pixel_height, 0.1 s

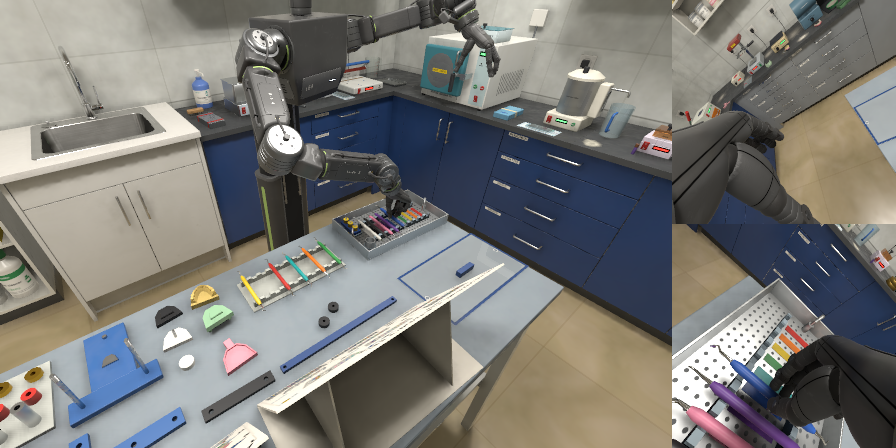R 181 607 865, -11 99 -8, 82 14 55, 4, tips 13 31 104, 20 47 105, 5 47 105, -9 35 47, -18 34 43. L 393 208 1010, 0 100 0, -80 0 60, 81, tips 13 10 103, 18 -89 104, 3 -90 105, -11 -90 102, -24 -88 86. Base. Camera 647, 0 60 80, 100 0 0

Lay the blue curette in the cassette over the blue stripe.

R391217026500500500496t501513496i499494498m499494497r500500501l500500500 L473070439 B500500500
